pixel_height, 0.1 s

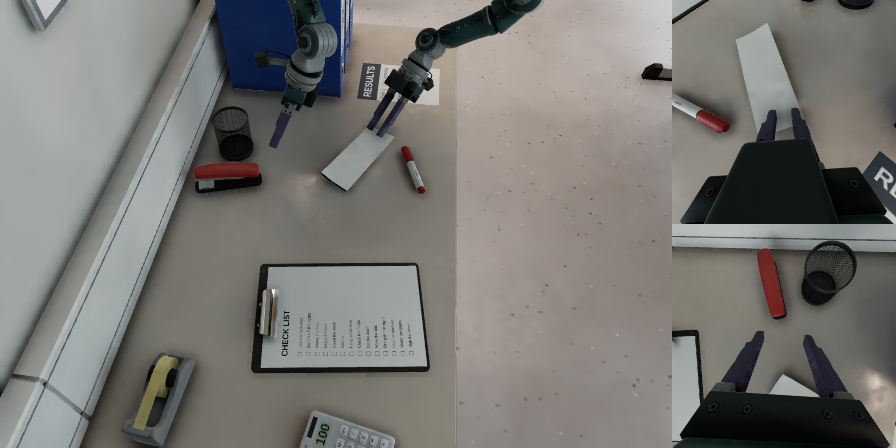R -125 795 823, -39 92 -6, 13 12 98, 58. L 95 910 953, -53 70 -48, -67 0 74, 22. Camera 926, 0 81 59, 100 0 0

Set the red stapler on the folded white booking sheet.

R256131143501486513500 L376128013500500499500
